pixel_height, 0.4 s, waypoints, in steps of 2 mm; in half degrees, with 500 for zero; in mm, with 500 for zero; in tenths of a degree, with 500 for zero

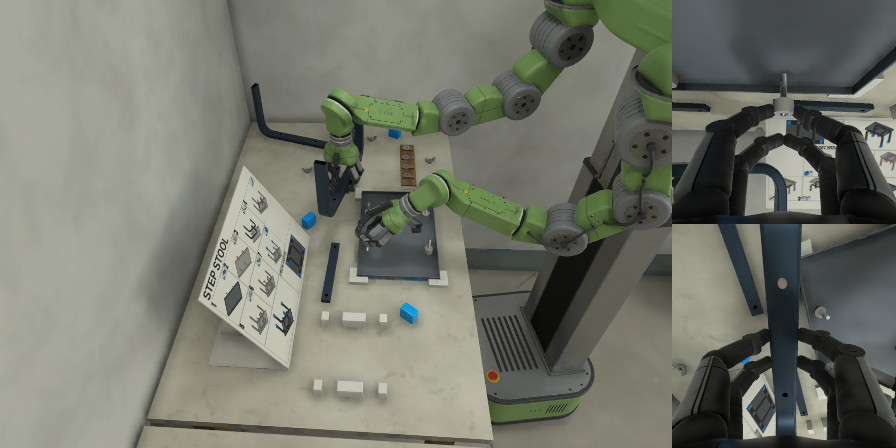R -15 895 1049, 0 100 0, 94 0 -34, 25, tips 18 -20 146, 18 21 147, -18 21 146, -18 -21 146. L 38 954 903, -73 69 5, -7 0 -100, 16, tips 18 16 146, 18 -17 146, -18 -6 143, -18 6 143. Base. Camera 1874, -3 71 70, 100 4 0

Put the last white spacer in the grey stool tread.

R342183490500500500485t500527487i500461477m500462478r500537479 L362237454500500500485t500490496i500516494m500505498r500495498 B500500500
